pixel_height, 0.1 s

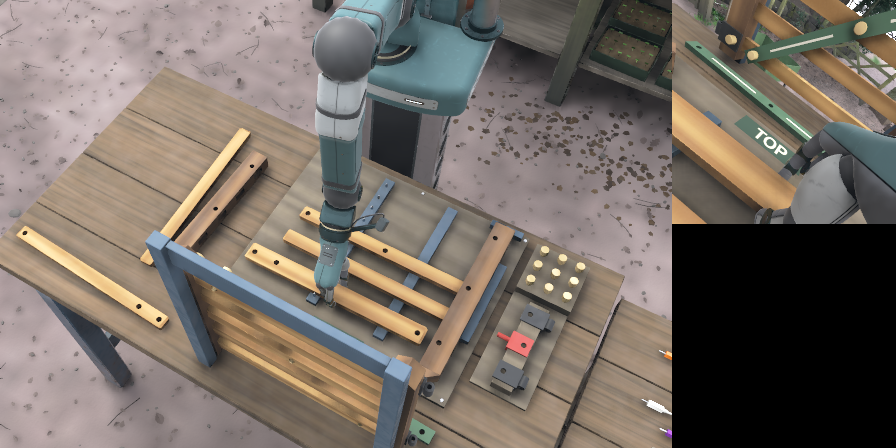R -3 1359 676, 14 99 -7, -46 0 -89, 21, tips 17 22 124, 16 71 125, 6 45 63. Base. Camera 1397, 0 85 53, 100 0 0

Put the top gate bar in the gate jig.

R339294037500499500485t501523494i503477494m500500500
